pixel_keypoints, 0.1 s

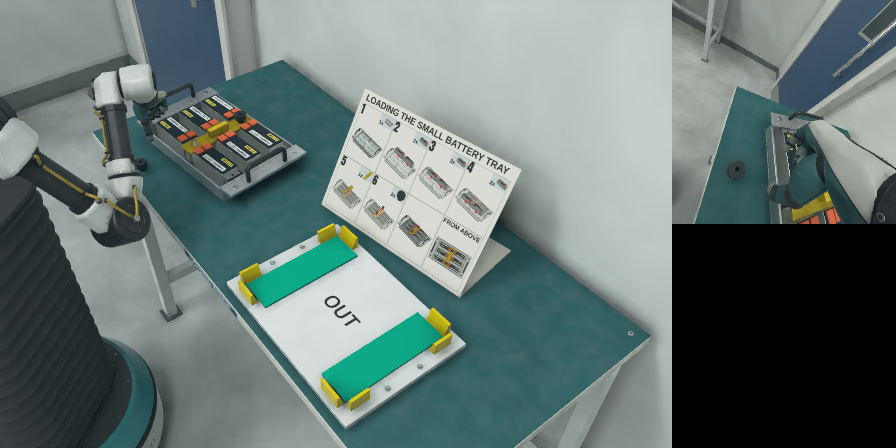R -469 -241 1674, 2 72 70, -22 -68 70, 33, tips 15 14 124, 15 80 126, 7 44 74, -10 40 66, -22 39 59. Base. Camera 1104, -1 -72 -70

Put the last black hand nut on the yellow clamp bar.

R292314504305384502301364505t500500500i500500500m500500499r500500500l500500500 B500500500
